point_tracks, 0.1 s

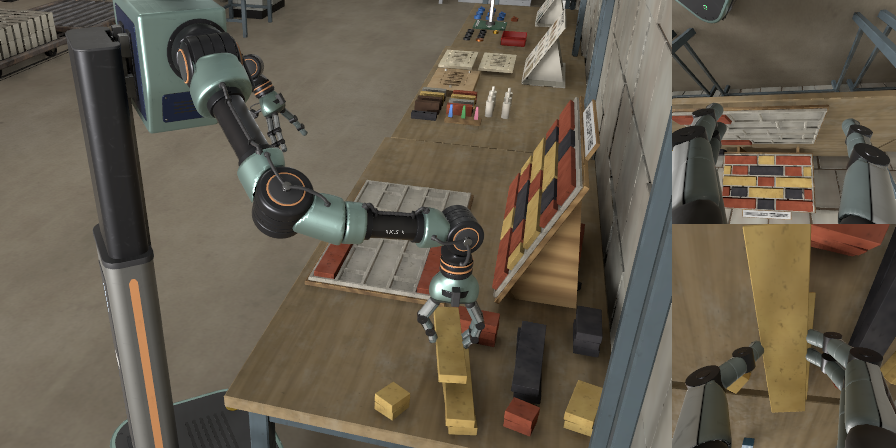R 218 216 1350, 0 88 47, 100 4 -7, 44, tips 0 -30 145, 12 31 146, -12 31 146. L -127 -244 2027, 48 85 22, 40 -44 81, 126, tips 0 75 145, 12 -74 147, -12 -74 147. Base. Camera 1791, 0 -88 -48
0: (453.5, 283.2, 1.293)
1: (431.7, 334.7, 1.352)
2: (465.1, 336.5, 1.348)
3: (0.000, -0.030, 0.145)
4: (0.012, 0.031, 0.146)
5: (-0.012, 0.031, 0.146)
10: (270.2, 101.7, 2.001)
11: (302.1, 130.2, 2.086)
12: (279.3, 147.4, 1.968)
13: (0.000, 0.075, 0.145)
14: (0.012, -0.074, 0.147)
15: (-0.012, -0.074, 0.147)
base: (0.000, 0.000, 0.000)

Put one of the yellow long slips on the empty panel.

0: (442.0, 265.7, 1.342)
1: (425.2, 316.2, 1.402)
2: (449.8, 317.8, 1.397)
3: (0.000, -0.002, 0.135)
4: (0.012, 0.007, 0.139)
5: (-0.012, 0.007, 0.139)
10: (270.3, 101.7, 2.001)
11: (302.3, 130.2, 2.087)
12: (279.5, 147.4, 1.969)
